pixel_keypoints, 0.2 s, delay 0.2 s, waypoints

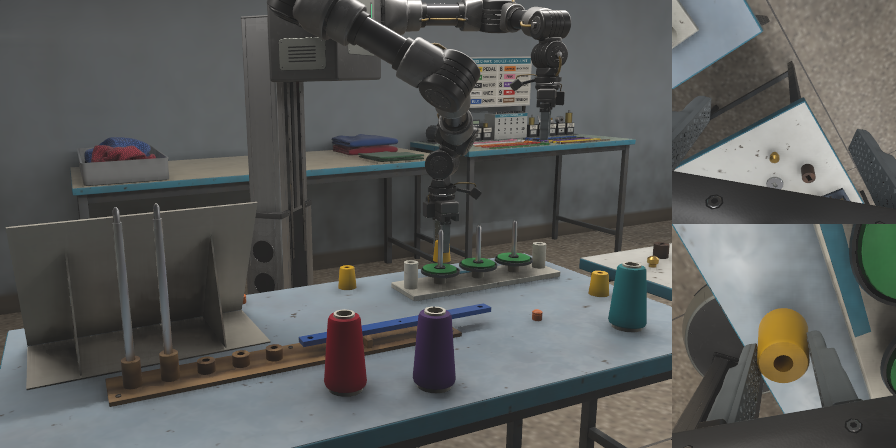R 265 55 1609, 2 98 22, 21 21 -95, 37. L 574 -248 1752, 2 98 22, 35 -21 91, 110. Camera 485, -2 -98 -22

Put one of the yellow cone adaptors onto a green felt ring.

R605436493601504492606510495 L709297500707361500705367500
